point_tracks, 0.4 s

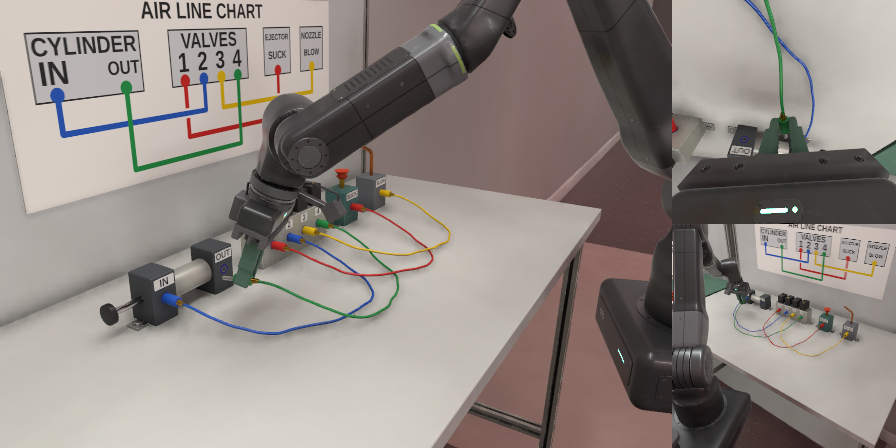R -127 71 830, -33 86 38, -20 33 -92, 14. Camera 419, 0 -94 -33
0: (269.9, 198.9, 0.785)
1: (249.1, 268.7, 0.846)
2: (241.0, 278.4, 0.815)

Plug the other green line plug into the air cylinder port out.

0: (267.3, 199.2, 0.829)
1: (251.2, 264.6, 0.893)
2: (243.2, 269.3, 0.876)
